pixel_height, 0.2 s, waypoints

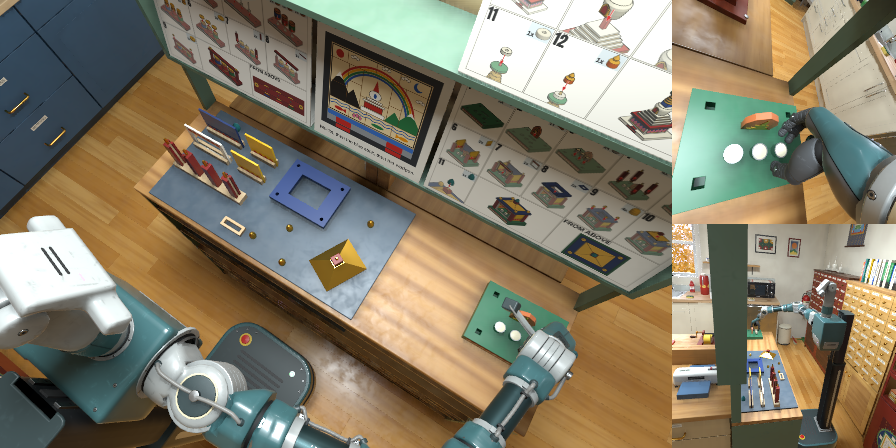R 384 978 119, -11 99 -7, 88 13 45, 38, tips 14 21 124, 24 76 125, 6 72 125, -10 42 63, -22 40 57. Base. Camera 1027, -4 92 39, 100 5 0

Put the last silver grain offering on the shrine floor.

R530340063500500500499t500500500i500498500m500500500r500499501l501500502 B500500500
